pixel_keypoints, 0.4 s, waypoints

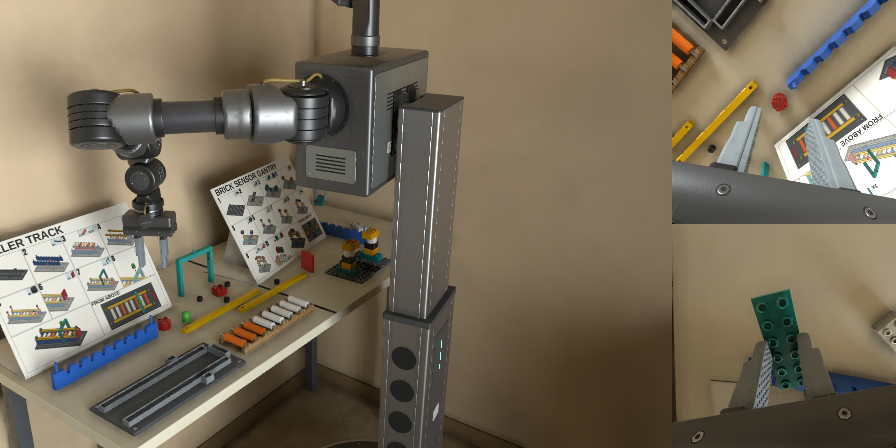R -54 -98 2358, -2 93 36, 99 7 -12, 25. L -425 88 1553, -2 93 36, -100 -3 4, 41. Base. Camera 855, 2 -93 -36

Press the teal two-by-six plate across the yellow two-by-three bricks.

R486404432484455434489457433 L313482500 B500500500
